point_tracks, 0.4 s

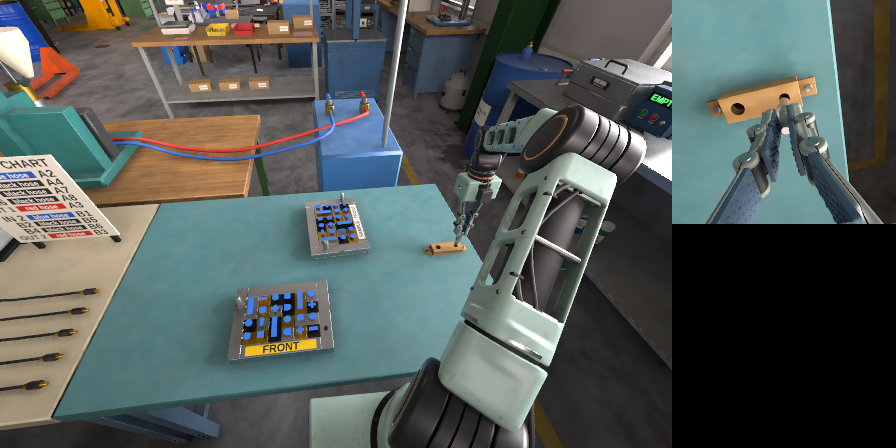R 392 15 831, 2 79 61, 99 -10 10, 10. Base. Camera 702, 0 -69 -72
0: (472.1, 194.8, 0.757)
1: (456.1, 228.2, 0.829)
2: (465.3, 227.2, 0.832)
base: (0.000, 0.000, 0.000)

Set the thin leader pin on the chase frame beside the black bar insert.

0: (473.7, 192.5, 0.751)
1: (459.0, 226.3, 0.823)
2: (465.1, 225.6, 0.825)
